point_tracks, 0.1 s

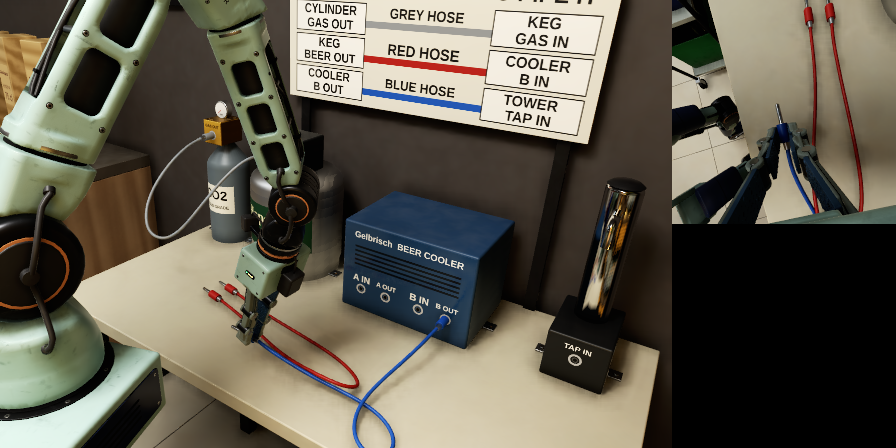R -141 175 888, -30 76 57, 60 -31 74, 15. Base. Camera 1358, 3 -91 -41
0: (267.0, 276.8, 0.819)
1: (243.0, 332.6, 0.875)
2: (258.0, 323.1, 0.901)
base: (0.000, 0.000, 0.000)

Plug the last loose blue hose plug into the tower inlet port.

0: (267.4, 274.0, 0.818)
1: (246.4, 328.0, 0.879)
2: (255.0, 322.6, 0.894)
